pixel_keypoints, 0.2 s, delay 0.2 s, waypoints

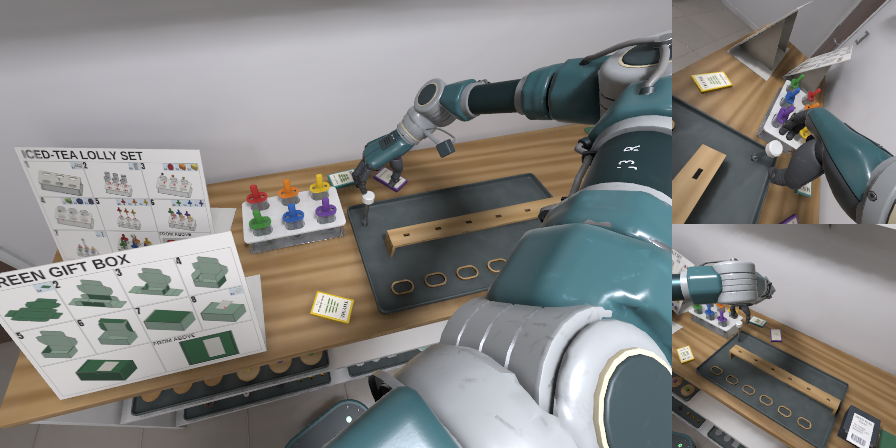R 101 -94 720, 0 59 81, -98 15 -11, 54, tips 15 12 124, 23 81 125, 6 81 125, -10 40 66, -21 39 60. Base. Head -34 54. Camera 1587, 0 -58 -82

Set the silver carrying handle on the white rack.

R538379494549434497517442495t500500500i500500500m500500500r501500499l500499499 B500500500
